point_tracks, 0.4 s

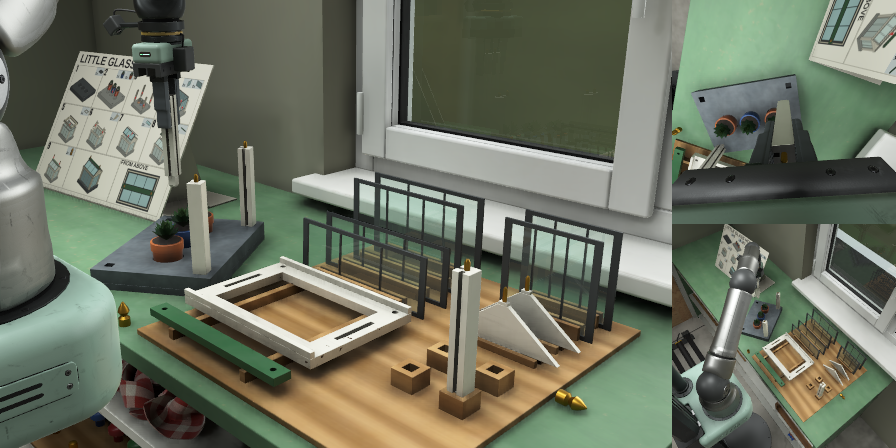R -267 -167 1202, 1 95 32, 27 -31 91, 19. Camera 1209, 0 -95 -32
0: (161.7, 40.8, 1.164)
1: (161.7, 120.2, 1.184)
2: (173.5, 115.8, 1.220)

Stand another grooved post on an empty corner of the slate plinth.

0: (157.3, 72.7, 1.195)
1: (160.7, 148.3, 1.224)
2: (165.8, 145.5, 1.243)
